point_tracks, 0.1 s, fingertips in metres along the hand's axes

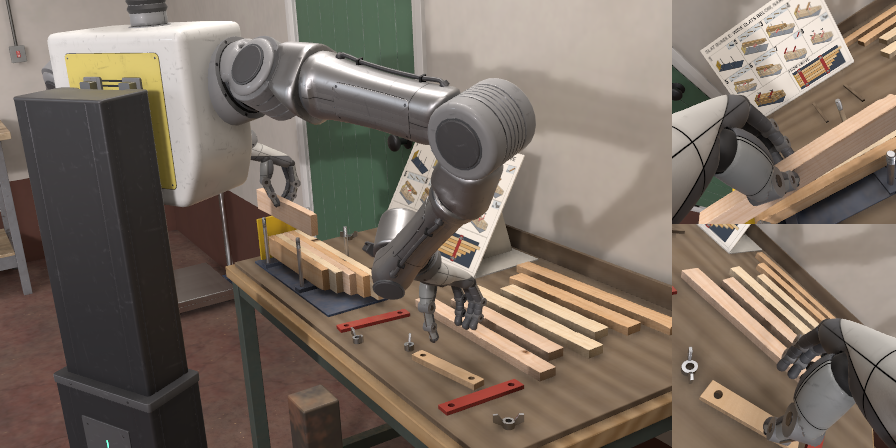R 197 181 1402, 9 94 32, 79 -26 55, 56, tips 13 15 134, 25 87 135, 6 87 135, -11 88 132. L -127 -57 1862, 13 97 22, -88 21 -43, 12, tips 16 -37 134, 24 -66 135, 7 -65 135, -12 -64 131. Base. Camera 716, -8 -95 -31
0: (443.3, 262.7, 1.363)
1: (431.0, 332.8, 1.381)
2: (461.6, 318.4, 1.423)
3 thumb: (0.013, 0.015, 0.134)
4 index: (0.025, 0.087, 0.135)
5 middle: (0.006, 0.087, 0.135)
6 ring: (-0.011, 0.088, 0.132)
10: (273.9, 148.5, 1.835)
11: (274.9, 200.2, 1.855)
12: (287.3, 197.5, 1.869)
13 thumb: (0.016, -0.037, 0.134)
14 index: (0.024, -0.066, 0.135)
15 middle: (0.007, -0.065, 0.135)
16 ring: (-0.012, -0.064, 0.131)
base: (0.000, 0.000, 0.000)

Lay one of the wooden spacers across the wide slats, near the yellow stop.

0: (443.3, 274.4, 1.360)
1: (430.1, 344.7, 1.376)
2: (460.8, 330.6, 1.418)
10: (273.6, 148.3, 1.835)
11: (276.9, 199.6, 1.857)
12: (284.7, 198.0, 1.865)
13 thumb: (0.016, -0.066, 0.122)
14 index: (0.022, -0.048, 0.129)
15 middle: (0.006, -0.058, 0.132)
16 ring: (-0.011, -0.060, 0.129)
